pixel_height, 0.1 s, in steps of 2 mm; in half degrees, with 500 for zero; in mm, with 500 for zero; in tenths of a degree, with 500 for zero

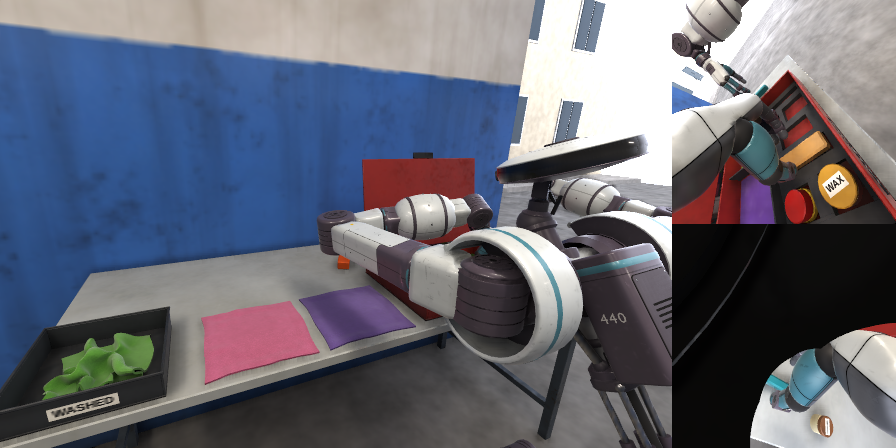R 869 442 1332, 19 98 8, -91 21 -35, 61, tips 21 17 153, 30 99 155, 6 99 155. L 539 447 1054, -9 97 21, -91 1 -42, 47, tips 22 -25 153, 29 -92 154, 6 -92 155. Base. Camera 1361, 1 28 96, 100 -2 0

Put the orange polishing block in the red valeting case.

R529240460500500500499t500499500i500500500m500500500 L476257471500495499517t499510500i500490500m500490500 B500500500
